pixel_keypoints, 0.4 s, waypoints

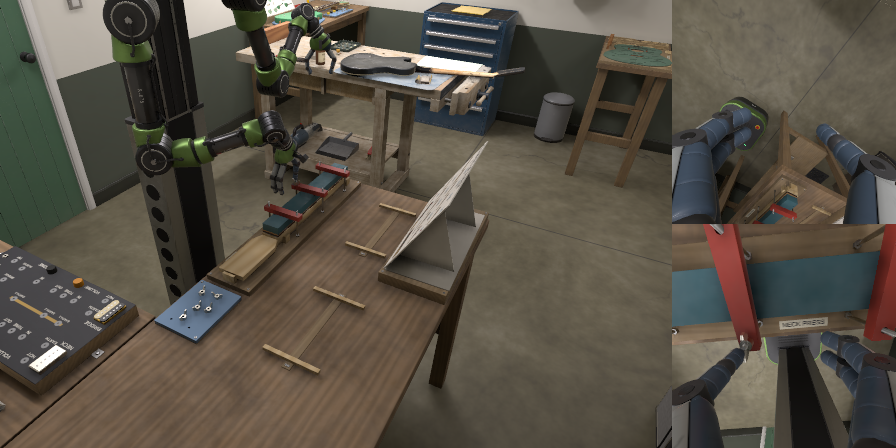R -164 -136 1603, -3 82 56, -47 49 -74, 83, tips 0 -52 146, 12 48 147, -12 48 147. L -67 -660 2067, -2 82 57, 100 1 3, 71, tips 0 45 145, 12 -43 146, -12 -44 146. Base. Camera 1787, 2 -82 -57

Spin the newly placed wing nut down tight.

R447391496455431493441449499t500506500i500499499m500500500 L484227500494270500473270500t500501499i500500500m500500500 B499501500
